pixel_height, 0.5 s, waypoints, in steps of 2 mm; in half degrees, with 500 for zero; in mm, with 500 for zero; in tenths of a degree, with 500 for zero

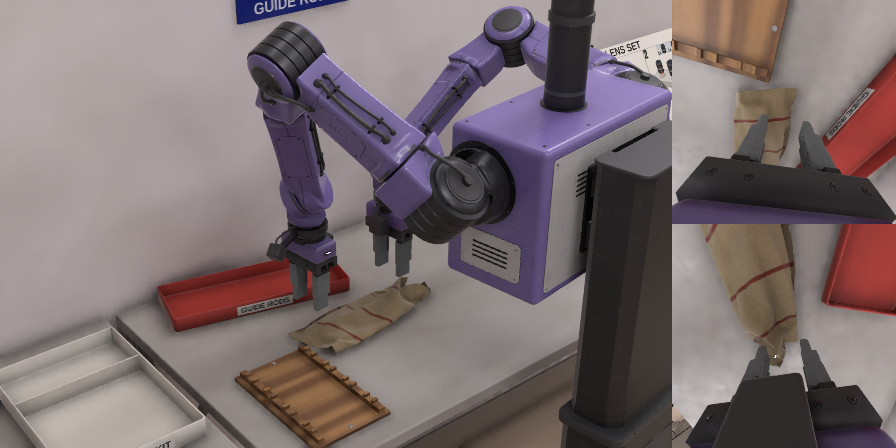R 87 942 1639, 0 100 0, -67 0 74, 45. L -64 938 1520, 0 100 1, -68 0 73, 45. Base. Camera 1815, -1 46 89, 100 2 0

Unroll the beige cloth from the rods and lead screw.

R376263437500500500500 L310294437500497500500 B500500500
